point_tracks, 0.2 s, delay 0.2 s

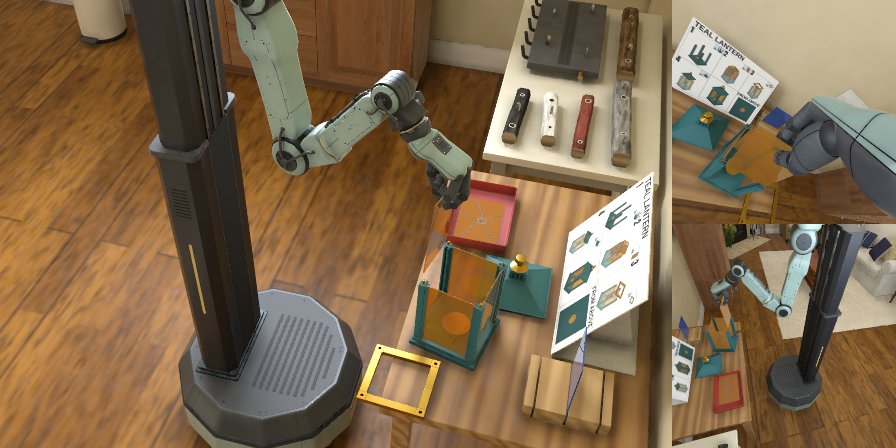R 232 -53 1618, 2 78 63, 87 30 -40, 0, tips 19 45 148, 31 61 150, 9 61 150, -13 52 68. Base. Camera 1517, -1 -71 -71
0: (450.0, 150.0, 1.543)
1: (441.4, 196.5, 1.622)
2: (450.2, 199.3, 1.614)
3: (0.019, 0.045, 0.148)
4: (0.031, 0.061, 0.150)
5: (0.009, 0.061, 0.150)
6: (-0.013, 0.052, 0.068)
base: (0.000, 0.000, 0.000)

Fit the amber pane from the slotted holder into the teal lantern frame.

0: (448.7, 154.1, 1.551)
1: (441.2, 200.6, 1.630)
2: (450.1, 203.3, 1.621)
3: (0.022, 0.066, 0.140)
4: (0.028, 0.051, 0.146)
5: (0.007, 0.051, 0.145)
